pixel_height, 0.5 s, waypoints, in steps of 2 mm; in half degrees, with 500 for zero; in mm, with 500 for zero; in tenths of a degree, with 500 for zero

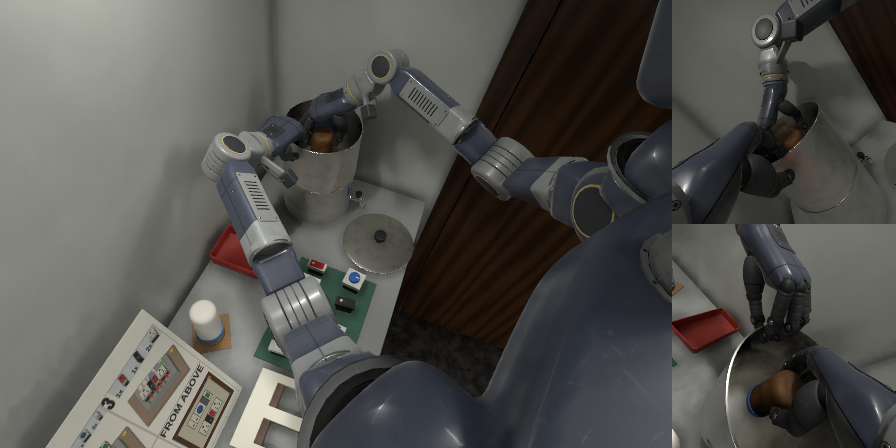R 35 692 736, 0 100 1, -99 0 10, 44, tips 13 20 124, 22 79 126, 4 79 126, -13 71 122, -28 81 109. L -24 667 667, 24 89 39, -47 46 -76, 0, tips 15 -39 124, 21 -53 125, 5 -55 124, -12 -65 120, -26 -77 109. Base. Camera 1638, 7 81 58, 100 -9 0

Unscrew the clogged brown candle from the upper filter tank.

R323139475499480499485t503518495i499487498m500491498l500499500 L296151485500499499499t504477490i499507497m500512493r500505498l498503501 B500500500
